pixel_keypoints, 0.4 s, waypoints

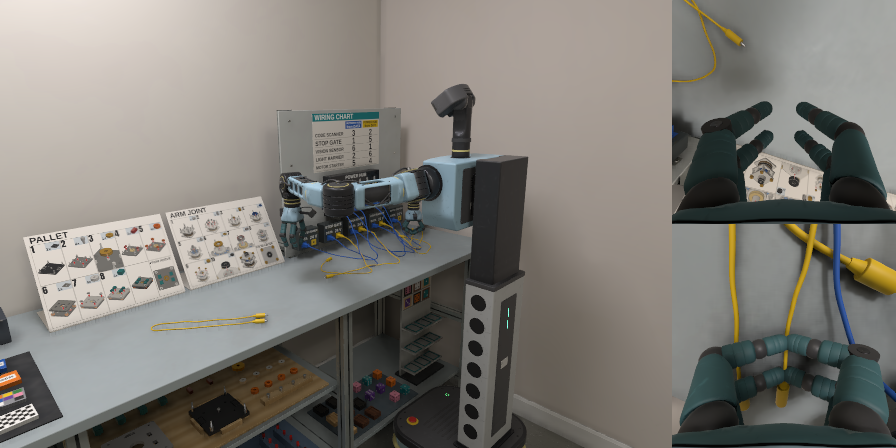R 392 57 2262, 2 98 22, -100 1 6, 0, tips 19 -3 110, 19 8 111, -19 6 109, -19 -6 109. L -153 66 1609, 1 97 26, -39 24 -89, 24, tips 18 20 131, 19 -20 131, -19 -20 131, -19 20 131. Base. Camera 626, -2 -97 -25

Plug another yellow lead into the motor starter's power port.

R576474498579508498575508498t500505496i500491494m500494496r500505496 L456477500453529497461522503t500500500i500499500m500500499r500501500 B500500500
